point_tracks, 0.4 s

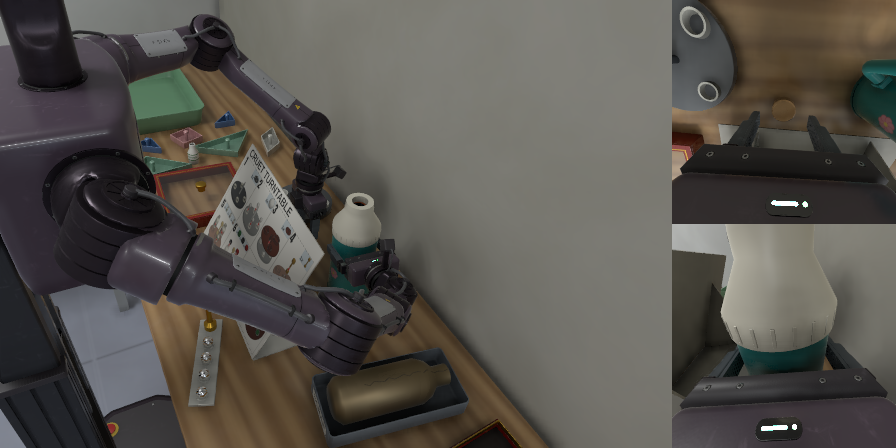R 41 48 1154, -38 -48 79, 92 -19 33, 103. L -75 6 1297, -8 76 64, 45 60 -66, 68. Base. Camera 1697, 8 -76 -64
0: (375.8, 272.6, 1.059)
1: (328.2, 249.3, 1.133)
2: (376.4, 238.5, 1.174)
10: (308.4, 188.0, 1.220)
11: (313.5, 235.5, 1.268)
12: (299.6, 215.1, 1.326)
base: (0.000, 0.000, 0.000)

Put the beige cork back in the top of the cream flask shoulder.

0: (375.7, 272.3, 1.059)
1: (330.1, 248.5, 1.134)
2: (374.5, 238.6, 1.172)
10: (308.5, 188.9, 1.221)
11: (313.7, 236.3, 1.269)
12: (299.8, 215.9, 1.327)
